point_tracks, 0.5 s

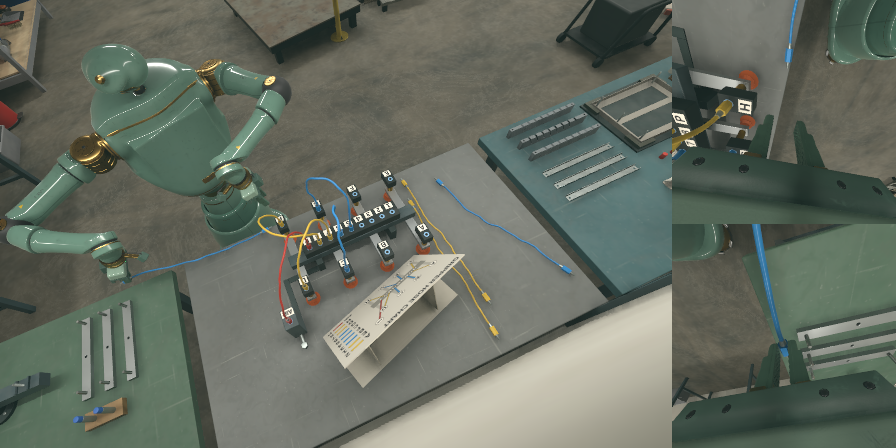R -722 184 1122, -19 59 79, 38 78 -49, 13. L -251 -89 1130, 33 38 86, -37 -79 49, 30. Base. Camera 1087, -13 -48 -87
0: (113.9, 259.0, 1.027)
1: (125.8, 272.2, 1.130)
2: (126.3, 280.4, 1.114)
10: (243.0, 180.5, 1.027)
11: (261.0, 192.3, 1.142)
12: (264.7, 203.0, 1.118)
base: (0.000, 0.000, 0.000)

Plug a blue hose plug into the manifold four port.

0: (120.1, 255.5, 1.031)
1: (131.6, 270.4, 1.131)
2: (131.9, 275.4, 1.121)
10: (242.9, 180.4, 1.027)
11: (261.0, 192.2, 1.142)
12: (264.7, 202.9, 1.118)
base: (-0.006, -0.022, 0.007)
